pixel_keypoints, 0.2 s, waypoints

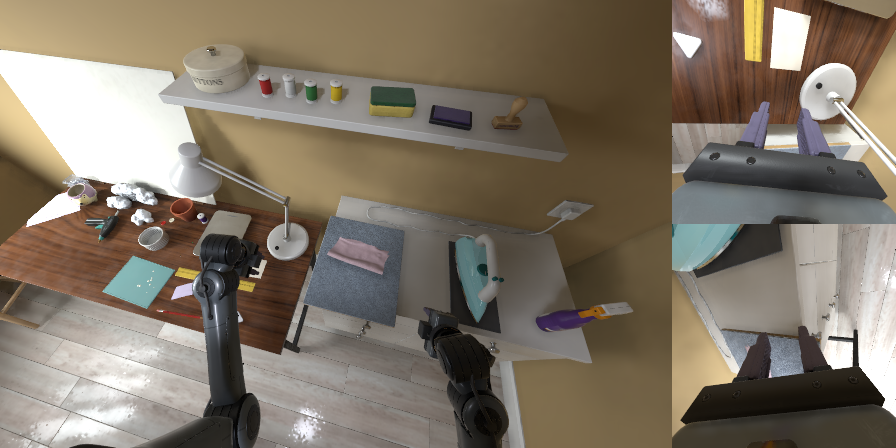R 251 262 619, 11 9 99, -20 98 -7, 40. L -252 127 720, 6 33 94, 23 -92 31, 40. Base. Camera 784, 0 -54 -84

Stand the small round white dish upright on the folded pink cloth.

R605668501591625501588658501 L402547500 B500529500
